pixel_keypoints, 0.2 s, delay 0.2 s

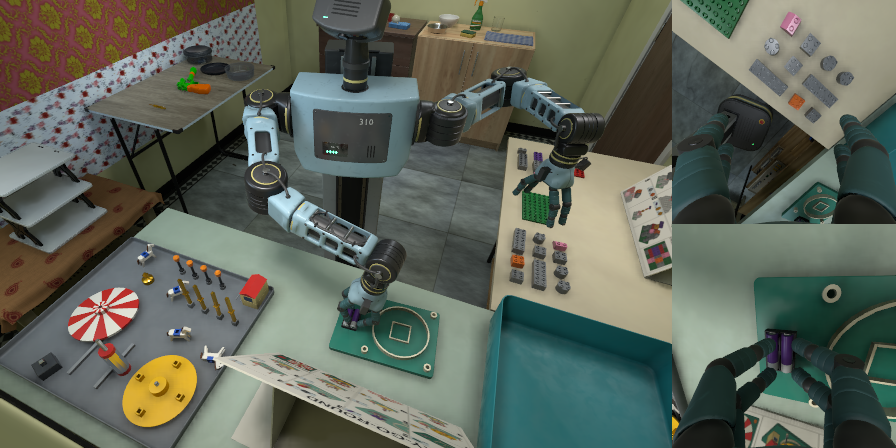R 50 219 859, -23 66 72, 94 35 -3, 16, tips 19 -16 131, 19 16 131, -19 16 131, -19 -16 131. L 533 -50 928, -2 73 69, 29 66 -69, 112, tips 19 66 131, 19 -66 131, -19 -66 131, -19 66 131. Base. Camera 1575, 1 -73 -69

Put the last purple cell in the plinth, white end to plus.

R522585500511626500526632493t500500500m500501501r500500500 L721413500718495500684448500t500500500r500500500 B500500500
